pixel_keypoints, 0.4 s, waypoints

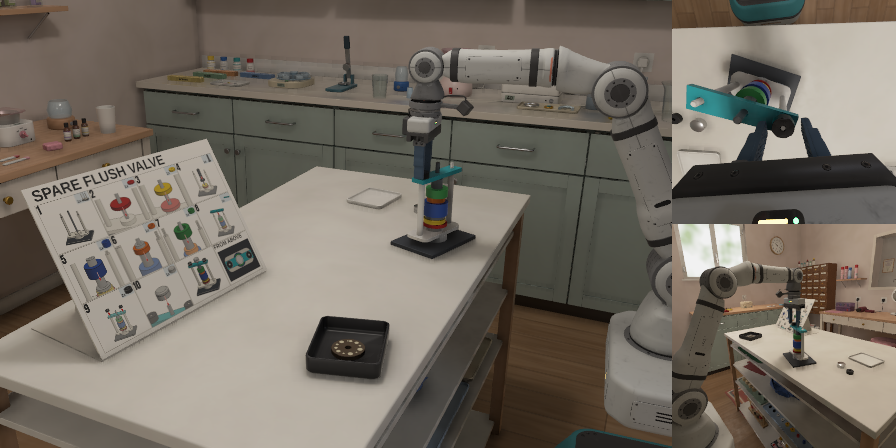R 188 -117 1466, -1 94 34, -38 31 -87, 44. Base. Camera 597, 0 -93 -35

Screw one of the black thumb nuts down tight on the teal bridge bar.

R587337500586416488584420512 B500500500
